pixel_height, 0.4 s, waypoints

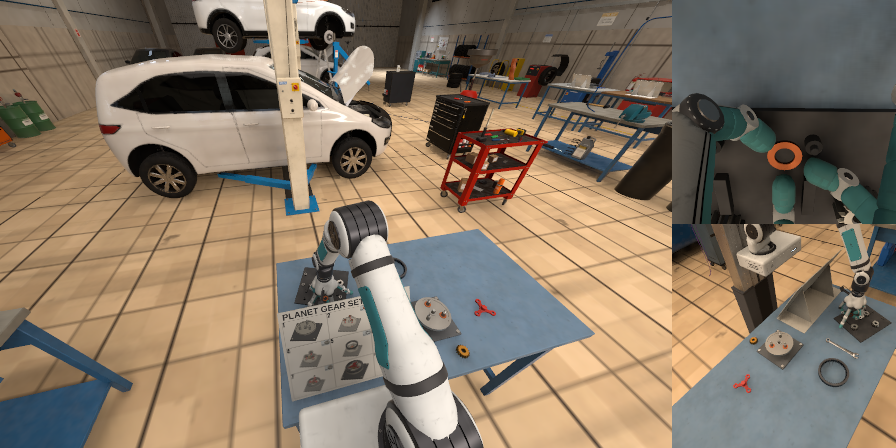R -44 874 563, 0 100 0, -49 0 87, 31, tips 0 -24 133, 112 -37 129, 14 19 132, -14 19 133, -109 -35 133. Base. Camera 883, 0 63 78, 100 0 0

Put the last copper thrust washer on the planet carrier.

R325298009500500500489t500506499i500500500m497496500r503496499l496499496 B500500500
